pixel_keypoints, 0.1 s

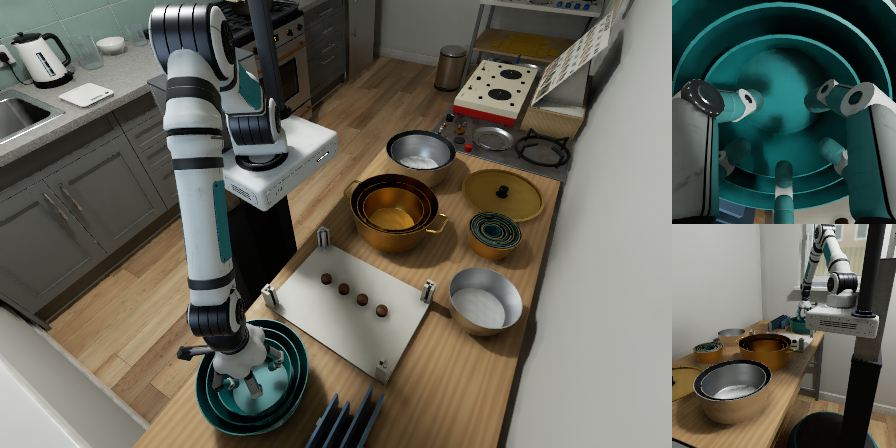R -180 308 719, 4 67 74, 73 -52 44, 67, tips 0 -41 147, 39 -13 146, 25 34 147, -24 33 147, -39 -13 146. Base. Camera 835, -3 -67 -74

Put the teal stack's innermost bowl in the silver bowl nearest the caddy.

R406692541401746535436701537t500500500i501499500m500499500r500500500l500500500 B500500500
